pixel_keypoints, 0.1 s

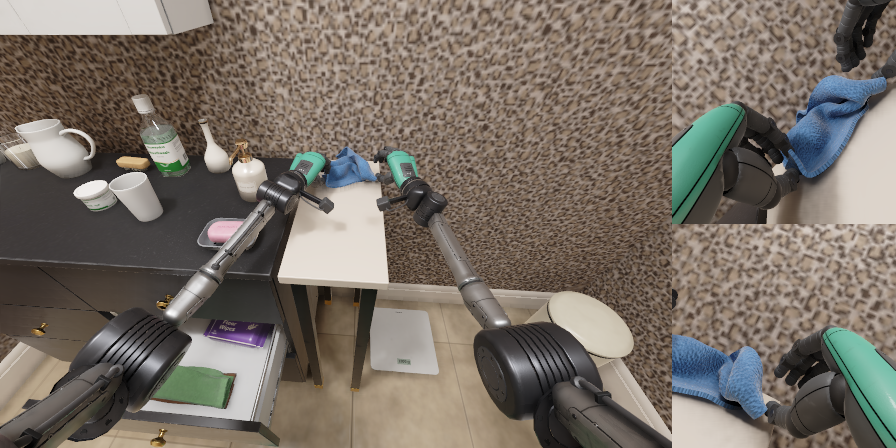R 121 -159 722, -34 -13 93, -5 -99 -16, 26, tips 15 26 124, 21 68 125, 4 67 125, -12 68 121, -27 70 109. L -36 -135 716, 20 7 98, -34 94 0, 12, tips 15 -36 123, 21 -63 125, 4 -64 125, -13 -61 122, -27 -63 109. Base. Head 4 35. Camera 1273, -1 -72 -69

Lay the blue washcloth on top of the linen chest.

R566410500542429501541401499t500499500i500500500m500500500r500501500l500501500 L474407500485433500488421500t500501500i500502499m500501500r500501500l500502500 B500500500
